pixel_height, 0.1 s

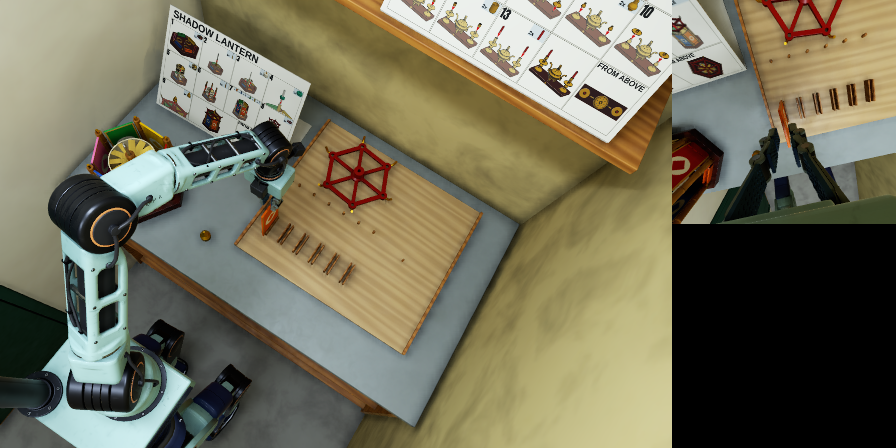R -29 1133 462, 0 100 0, 85 0 -52, 19. Base. Camera 1321, 11 93 34, 99 -12 0

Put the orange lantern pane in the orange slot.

R269201182 B500500500
